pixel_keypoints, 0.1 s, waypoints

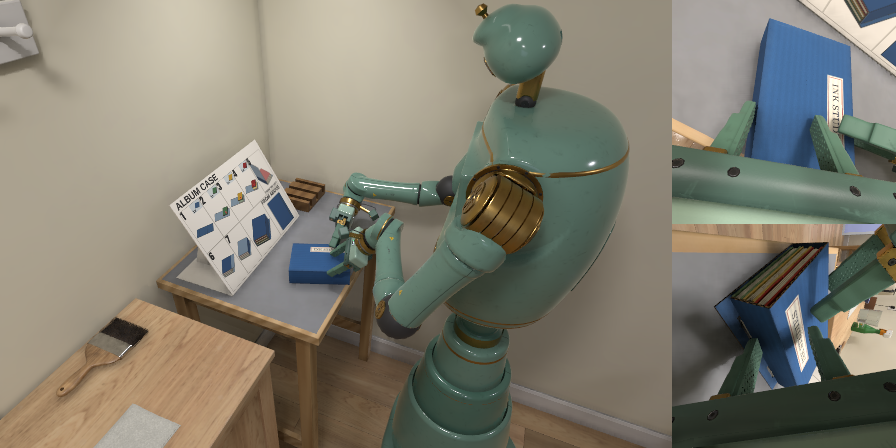R -8 68 1347, -36 89 -28, 0 -31 -95, 51. L -7 110 1267, -67 45 59, 12 -73 68, 60. Base. Camera 1733, 1 -81 -59

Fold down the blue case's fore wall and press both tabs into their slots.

R510480500496536496496528503 L526529501498541498495571503 B500500500
